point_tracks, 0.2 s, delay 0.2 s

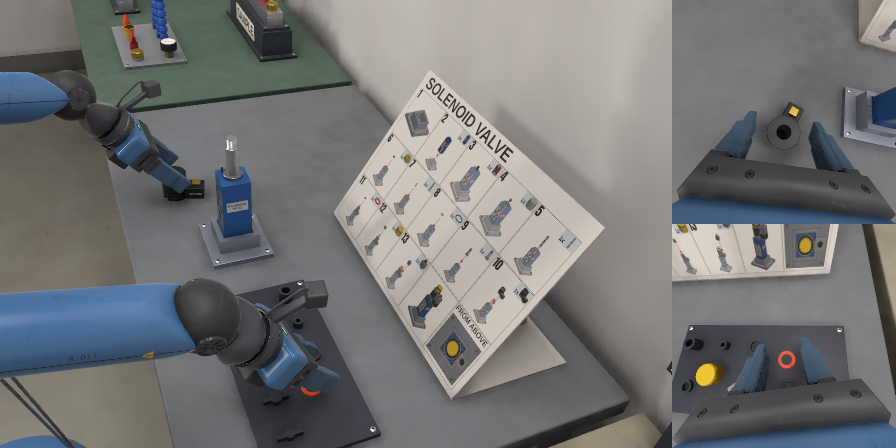R -26 183 816, 48 40 78, 55 55 -63, 44. L -287 -94 1127, 53 45 72, 43 59 -69, 74. Base. Camera 709, 7 -77 -63
0: (261.1, 341.6, 0.723)
1: (301.8, 348.6, 0.836)
2: (328.2, 383.5, 0.796)
10: (121.2, 132.3, 1.041)
11: (180.1, 184.4, 1.095)
12: (166.8, 156.3, 1.160)
base: (0.000, 0.000, 0.000)

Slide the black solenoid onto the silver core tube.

0: (261.1, 341.7, 0.723)
1: (301.8, 348.7, 0.836)
2: (328.2, 383.6, 0.796)
10: (121.5, 136.4, 1.045)
11: (177.2, 181.7, 1.113)
12: (169.6, 165.4, 1.150)
